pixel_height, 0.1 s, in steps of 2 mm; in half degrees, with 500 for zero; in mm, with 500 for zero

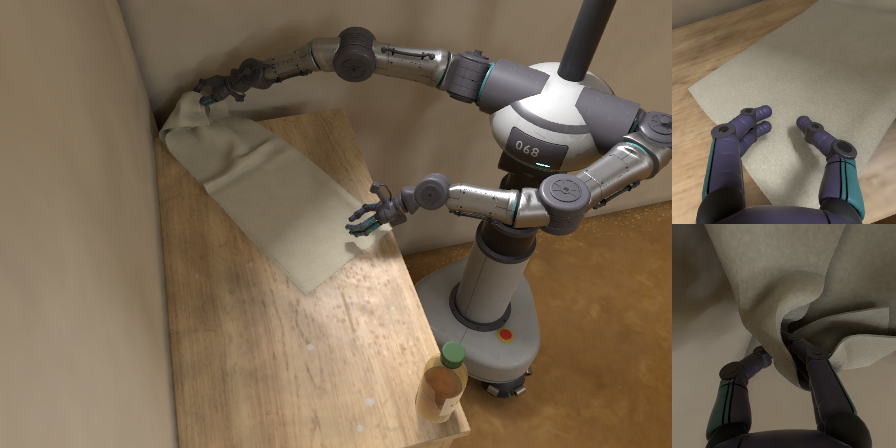R -319 849 1040, -89 45 10, 12 42 -90, 0, tips 0 -9 95, 8 -2 97, -8 -1 96. L 37 880 699, -85 53 -3, 10 21 97, 20, tips 0 16 96, 8 -15 96, -8 -15 96. Camera 1790, 0 78 62, 100 0 0

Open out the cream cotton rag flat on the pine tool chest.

R193096471t500526480i500477483m500480485 L351228450500503504500t500500500i500501500m500500500
